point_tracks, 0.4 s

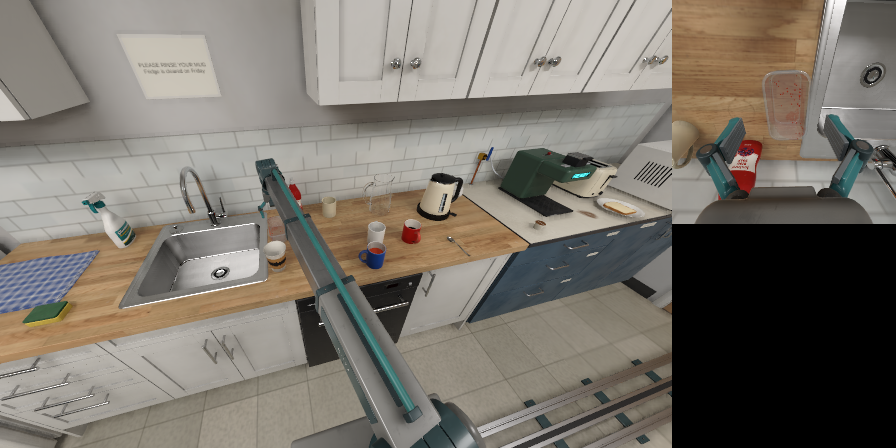R -277 -42 1029, 0 78 62, -95 19 -25, 96. Camera 748, 0 -79 -61
0: (270.1, 191.0, 0.955)
1: (287.3, 211.5, 1.044)
2: (261.6, 216.1, 1.014)

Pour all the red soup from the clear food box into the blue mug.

0: (270.6, 191.0, 0.939)
1: (288.0, 211.8, 1.027)
2: (262.0, 216.6, 0.998)
